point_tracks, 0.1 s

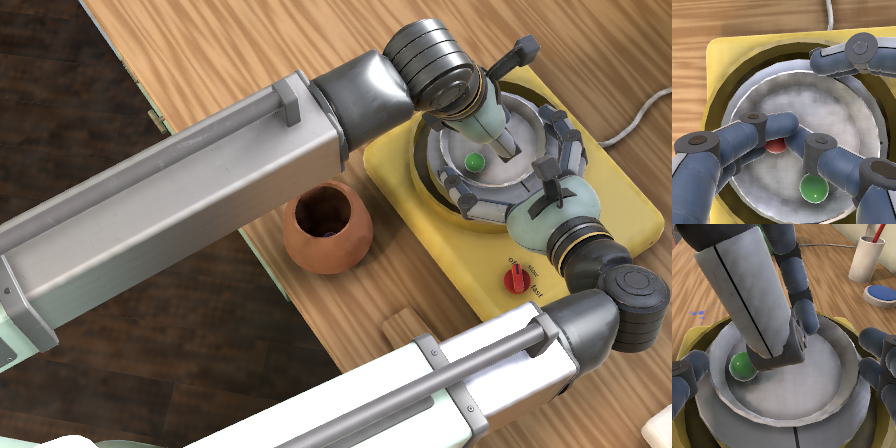R 172 -76 1106, -34 -61 71, 88 -47 2, 103, tips 0 -61 145, 12 59 147, -12 60 146. L 164 -106 1114, 36 11 93, 49 82 -29, 1, tips 0 9 142, 12 1 140, -12 -19 147. Camera 1110, -9 -40 -91
0: (557.4, 220.5, 1.021)
1: (448.5, 177.4, 1.105)
2: (552.6, 122.0, 1.108)
3: (0.000, -0.061, 0.145)
4: (0.012, 0.059, 0.147)
5: (-0.012, 0.060, 0.146)
10: (463.4, 96.6, 1.003)
11: (497.6, 129.4, 1.111)
12: (486.9, 113.6, 1.117)
13: (0.000, 0.009, 0.142)
14: (0.012, 0.001, 0.140)
15: (-0.012, -0.019, 0.147)

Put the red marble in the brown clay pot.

0: (557.2, 220.4, 1.021)
1: (449.1, 176.9, 1.105)
2: (551.9, 122.4, 1.108)
3: (0.000, -0.060, 0.146)
5: (-0.012, 0.059, 0.147)
10: (460.5, 84.7, 0.982)
11: (495.4, 118.9, 1.091)
12: (485.0, 103.5, 1.096)
13: (0.000, -0.009, 0.132)
14: (0.012, 0.004, 0.138)
15: (-0.012, 0.013, 0.132)
